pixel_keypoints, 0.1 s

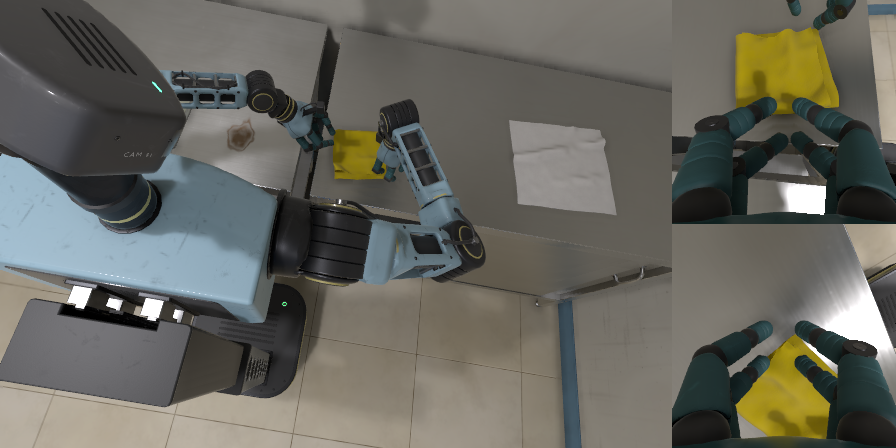R 148 -146 1010, 7 35 94, -65 73 -22, 18, tips 19 -17 131, 19 17 132, -19 18 131, -19 -22 131. L -29 -221 983, 60 28 75, -11 96 -27, 12, tips 18 15 131, 19 -14 131, -19 -3 128, -19 15 131. Camera 1822, 9 -35 -93

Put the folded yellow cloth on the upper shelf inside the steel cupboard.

R555375501558396507543428495t500481500i500519500m500518500r500486500 L456336500487381499489360501t500500500i500500500m500499500r500500500
